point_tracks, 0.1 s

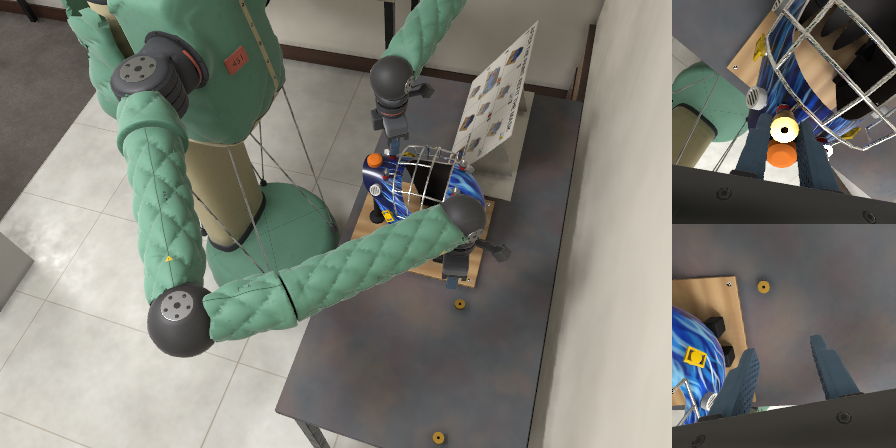R 243 100 1173, 10 52 85, -16 85 -50, 48. L 132 -185 1311, 10 53 85, 19 82 -53, 24. Base. Camera 2044, -10 -52 -85
0: (456.4, 242.6, 1.072)
1: (452.4, 256.5, 1.191)
2: (450.6, 285.7, 1.156)
10: (391.1, 107.6, 1.210)
11: (393.9, 150.7, 1.300)
12: (389.4, 136.5, 1.323)
base: (0.000, 0.000, 0.000)

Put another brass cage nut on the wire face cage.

0: (453.5, 271.5, 1.072)
1: (451.5, 282.7, 1.190)
2: (446.1, 312.1, 1.158)
10: (391.1, 107.7, 1.210)
11: (392.8, 146.8, 1.306)
12: (390.7, 140.4, 1.317)
